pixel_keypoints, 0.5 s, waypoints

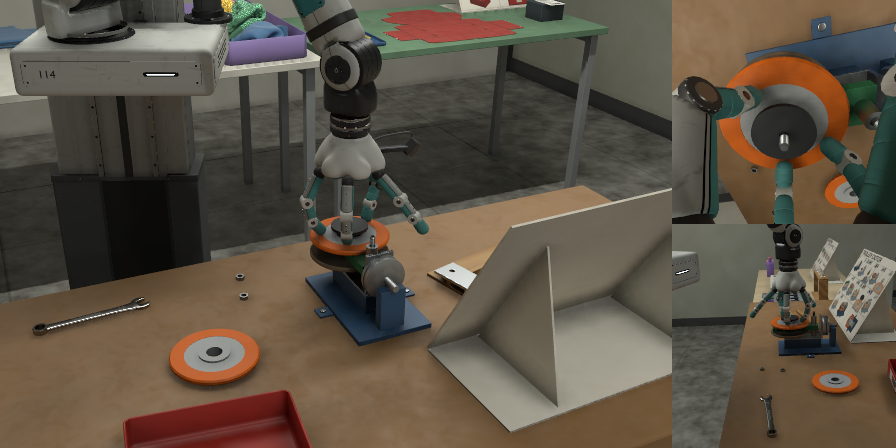R 20 -2 1237, 0 90 45, -65 34 -68, 71, tips 0 -43 147, 112 -37 129, 26 35 147, -26 36 147, -113 -36 129. Camera 664, 1 -89 -45

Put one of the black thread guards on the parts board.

R513389500527485496496509504t500508499i500500500m496494499r504494499l501500501
